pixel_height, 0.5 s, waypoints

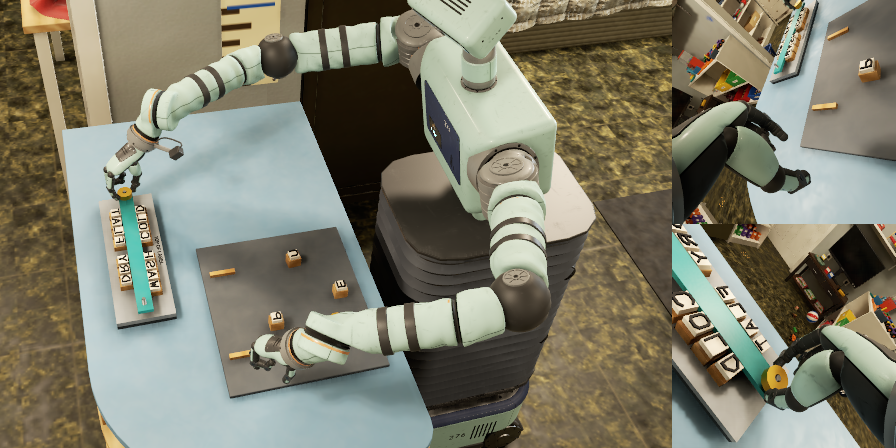R -345 1252 1263, -1 100 -1, -88 -1 -48, 14, tips 9 20 104, 18 57 106, 6 37 59. L -17 1203 805, 0 100 0, 90 0 -43, 27, tips 12 -12 104, 13 -67 105, 5 -36 62. Base. Camera 1308, 5 72 69, 100 -8 0

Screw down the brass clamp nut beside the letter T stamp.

R124191056500500500491t488505500i511496499m500500500 L271370105t500500500i500500501m499500500 B500500501
